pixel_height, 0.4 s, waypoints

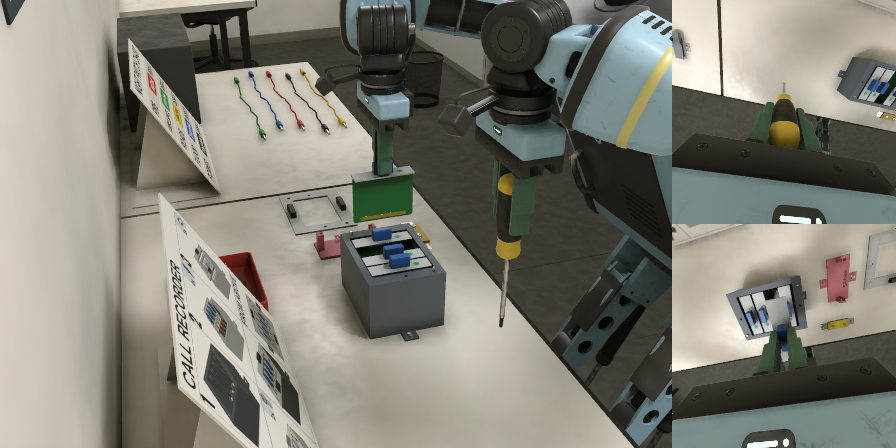R 56 461 1039, 0 100 0, -26 -1 97, 11. L 183 390 721, 1 100 0, -26 0 97, 29. Base. Camera 702, -2 48 88, 100 4 0

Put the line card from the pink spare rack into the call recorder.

R387186209500500500489 L510215313500500500471 B500500500
